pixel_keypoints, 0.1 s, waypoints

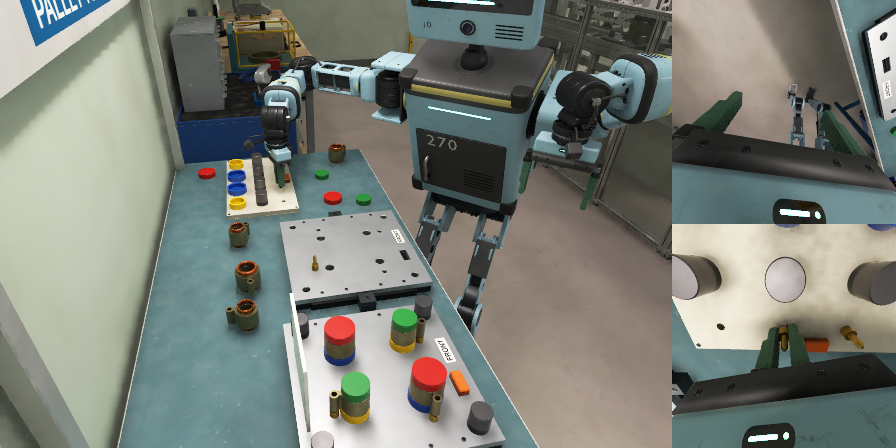R -177 -136 1430, 1 84 55, -44 -49 75, 15. L 448 -61 931, 0 84 55, -83 -30 46, 110. Base. Camera 1589, 0 -84 -55

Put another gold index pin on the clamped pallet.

R442373485446429490444425482 L730374500 B500500499
